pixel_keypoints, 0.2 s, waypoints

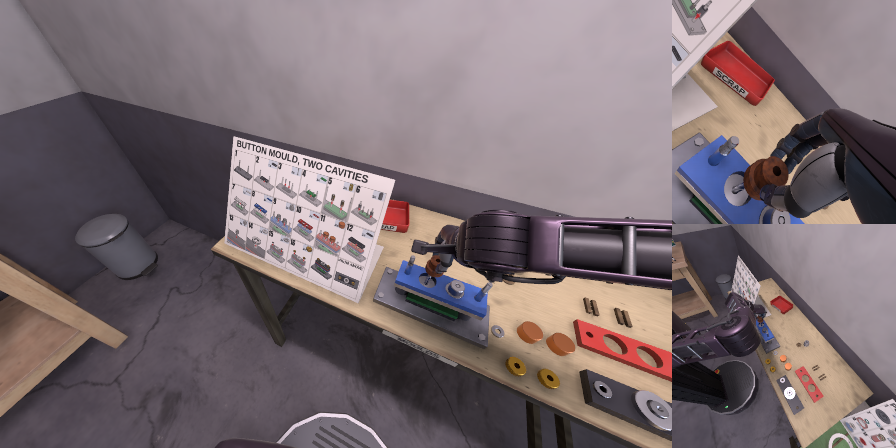R 203 73 478, 0 69 72, 29 -69 66, 20, tips 14 23 105, 21 57 105, 5 54 105, -8 36 47, -18 35 43. Base. Camera 560, 0 -69 -72

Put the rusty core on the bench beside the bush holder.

R647480455619558473619543454t502517495i498489497m500493497r500499500l500500500 B500500500
